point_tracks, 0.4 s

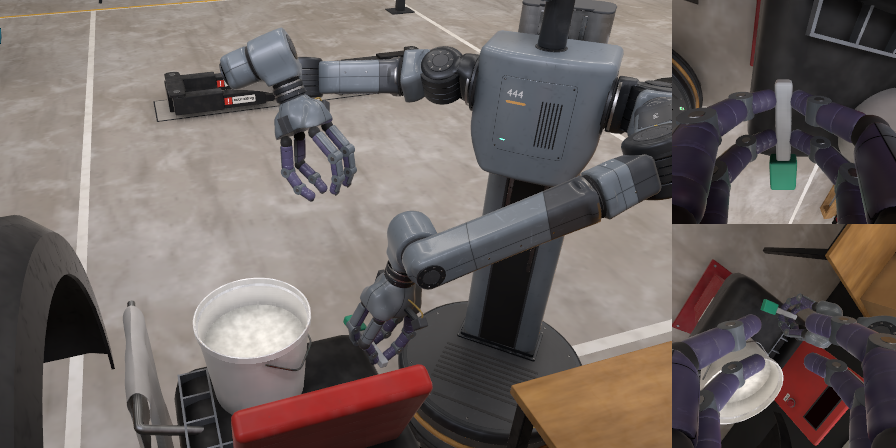R -17 -74 1157, 37 91 21, 77 -16 -62, 41, tips 22 -30 176, 22 30 176, -22 30 176, -22 -30 175. L 76 242 1167, -22 82 54, -85 11 -51, 10, tips 22 14 175, 22 -16 175, -22 -15 175, -22 15 175. Camera 933, 0 -83 -56
0: (303.1, 126.7, 1.131)
1: (314.6, 187.9, 1.176)
2: (338.5, 181.5, 1.138)
3: (0.022, -0.030, 0.176)
4: (0.022, 0.030, 0.176)
5: (-0.022, 0.030, 0.176)
6: (-0.022, -0.030, 0.175)
10: (390.1, 300.7, 1.102)
11: (367.5, 348.0, 1.159)
12: (380.2, 344.7, 1.174)
13: (0.022, 0.014, 0.175)
14: (0.022, -0.016, 0.175)
15: (-0.022, -0.015, 0.175)
16: (-0.022, 0.015, 0.175)

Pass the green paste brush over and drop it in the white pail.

0: (310.8, 135.5, 1.130)
1: (326.5, 197.0, 1.164)
2: (349.8, 187.6, 1.125)
4: (0.022, 0.031, 0.175)
5: (-0.022, 0.031, 0.175)
10: (407.1, 285.4, 1.092)
11: (376.6, 328.3, 1.153)
12: (385.5, 328.8, 1.162)
13: (0.022, -0.001, 0.169)
14: (0.022, 0.006, 0.166)
15: (-0.022, 0.006, 0.166)
16: (-0.022, -0.006, 0.166)
